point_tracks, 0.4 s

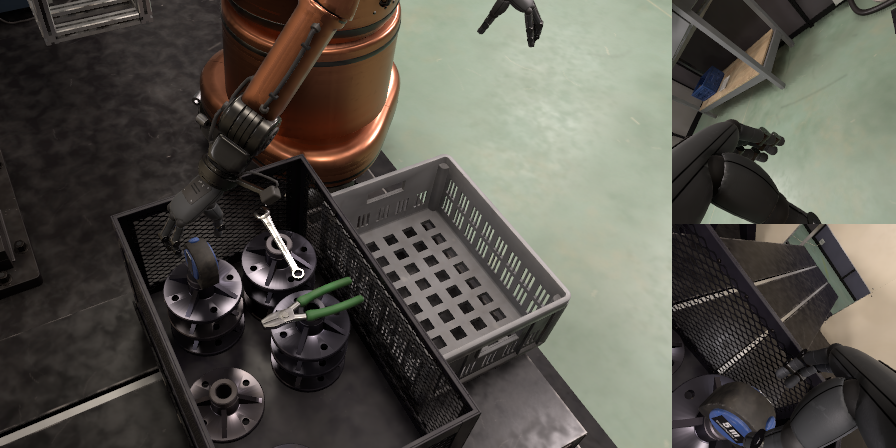R -218 25 1055, -6 63 77, -85 37 -37, 56, tips 12 5 105, 20 73 105, 5 73 105, -9 34 55. L 333 -368 1306, -7 64 77, -96 -26 13, 81, tips 13 10 103, 18 -89 104, 3 -89 105, -11 -90 102. Camera 1311, 7 -64 -77
0: (188.4, 187.2, 0.962)
1: (218.6, 229.6, 1.069)
2: (173.9, 248.0, 1.040)
3: (0.012, 0.005, 0.105)
4: (0.020, 0.073, 0.105)
5: (0.005, 0.073, 0.105)
6: (-0.009, 0.034, 0.055)
10: (523.5, -22.3, 1.214)
11: (480.5, 28.4, 1.313)
12: (531.6, 40.1, 1.299)
13: (0.013, 0.010, 0.103)
14: (0.018, -0.089, 0.104)
15: (0.003, -0.089, 0.105)
16: (-0.011, -0.090, 0.102)

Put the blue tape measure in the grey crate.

0: (188.9, 203.8, 0.990)
1: (218.6, 244.1, 1.096)
2: (174.4, 261.1, 1.069)
4: (0.020, 0.074, 0.105)
10: (523.3, -22.2, 1.214)
11: (480.4, 28.5, 1.313)
12: (531.5, 40.1, 1.299)
